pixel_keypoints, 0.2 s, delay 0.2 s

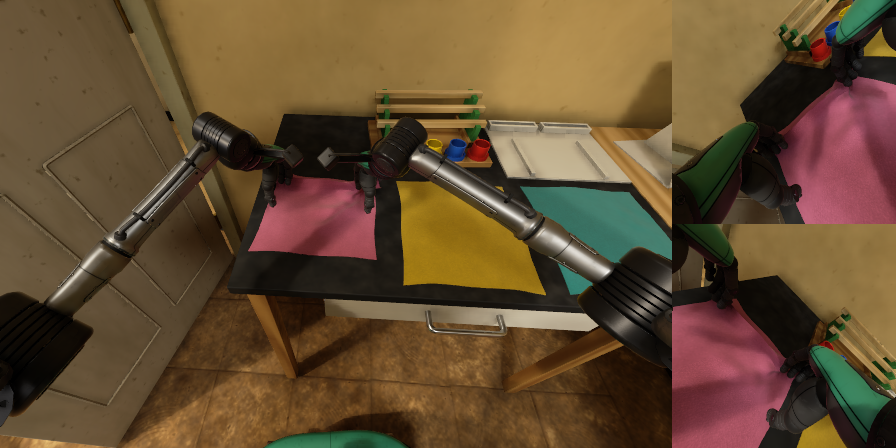R 61 -61 632, -1 65 76, -13 -76 64, 56, tips 15 11 124, 21 82 126, 4 82 125, -13 83 121, -27 84 109. L -123 -74 640, 0 64 76, -27 73 -62, 55, tips 15 -11 125, 21 -82 126, 4 -82 125, -13 -83 122, -27 -84 109. Base. Head -3 42. Camera 1280, 1 -64 -76

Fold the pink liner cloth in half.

R528403533528488528521448531t500499500i500500500m500500500r500500500l500500500 L435395536438478536449446527t500500500i500500500m500500500r500500500l500500500 B500500500
